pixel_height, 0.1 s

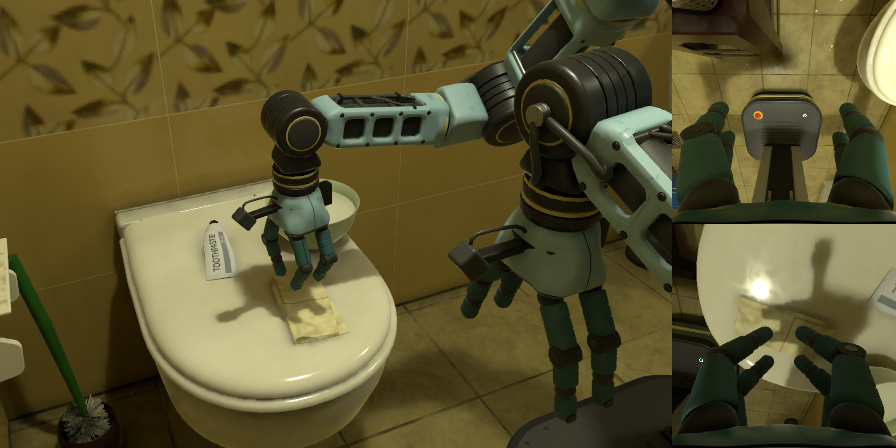R -52 557 758, 0 100 0, -59 0 81, 23, tips 18 -19 131, 19 20 131, -19 20 131, -19 -20 131. L 167 397 431, 0 100 0, -41 0 91, 112, tips 19 66 131, 19 -66 131, -19 -66 131, -19 66 131. Camera 629, 0 54 84, 100 0 0

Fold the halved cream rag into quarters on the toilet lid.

R301267073500519500500t500500500i500500500m500501500r500500500 L531344232500500500500
